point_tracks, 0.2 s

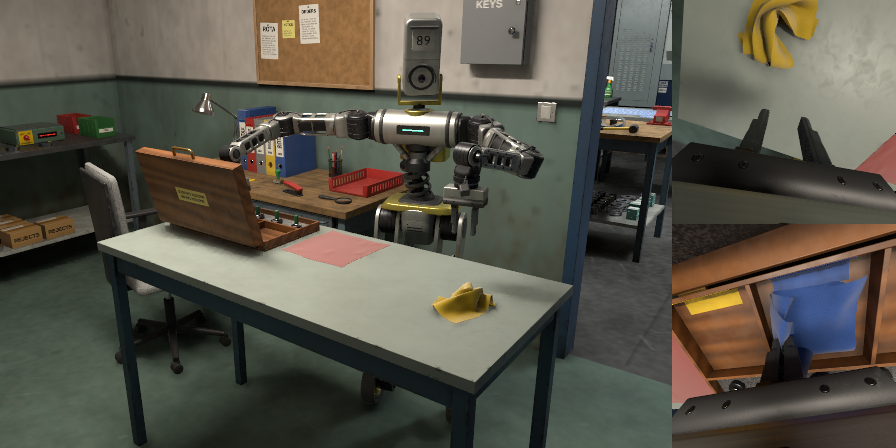R -350 -46 2124, 11 97 23, -78 -6 63, 3. L 351 16 1616, 2 95 30, -88 -13 45, 40. Base. Camera 680, -1 -95 -30
0: (232.9, 177.7, 2.096)
1: (240.2, 210.5, 2.117)
2: (235.9, 210.2, 2.131)
10: (465.1, 186.2, 1.580)
11: (452.3, 227.3, 1.630)
12: (473.8, 230.1, 1.603)
base: (0.000, 0.000, 0.000)

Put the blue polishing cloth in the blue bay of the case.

0: (230.2, 178.5, 2.107)
1: (237.6, 211.2, 2.127)
2: (233.8, 211.0, 2.140)
10: (465.0, 186.2, 1.580)
11: (452.3, 227.3, 1.630)
12: (473.8, 230.1, 1.603)
